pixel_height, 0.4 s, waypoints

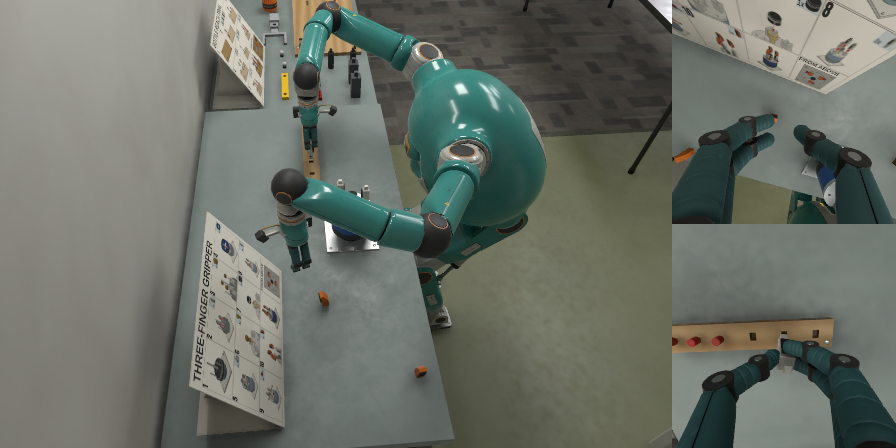R -76 1050 1214, 2 100 0, 9 0 -100, 6, tips 0 -12 144, 12 7 143, -12 15 146. L -91 951 697, -1 100 0, -39 0 92, 21, tips 0 19 146, 12 -19 147, -12 -18 147. Base. Camera 1153, 0 77 64, 100 0 0

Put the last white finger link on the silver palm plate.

R309138115500500500494t500508497i500501501m500486495 L295256202500500500499t500500500i500501500m500500500 B500500500
